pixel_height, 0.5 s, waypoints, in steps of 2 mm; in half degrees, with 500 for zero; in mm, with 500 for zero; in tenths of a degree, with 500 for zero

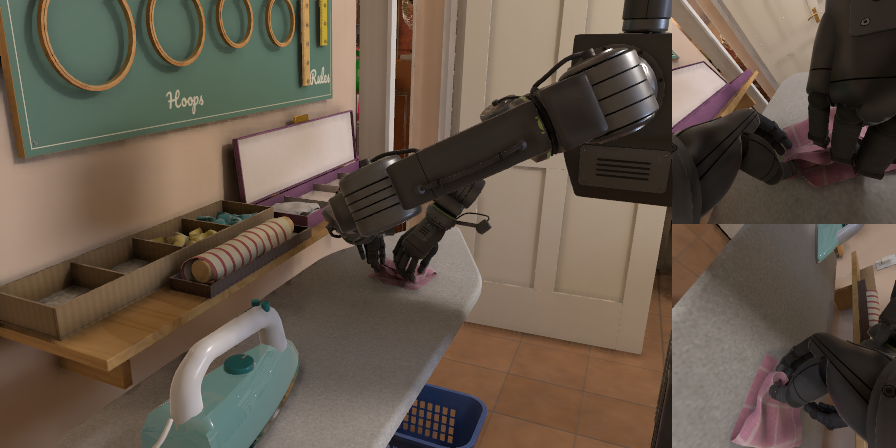R 162 457 1109, -9 91 41, -78 20 -60, 17, tips 12 25 104, 17 54 106, 3 54 105, -11 54 102, -23 56 92. L 88 458 1160, 21 96 16, -24 21 -95, 17, tips 12 -25 104, 18 -54 105, 3 -54 105, -11 -55 102, -23 -56 92. Base. Camera 1366, 0 30 95, 100 0 0

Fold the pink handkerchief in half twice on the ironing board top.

R412274454499500501502t500500500i500501500m500501500r500500500 L372265454500500500504t500502500i500498500m500498500r500498500l500499500 B500500500
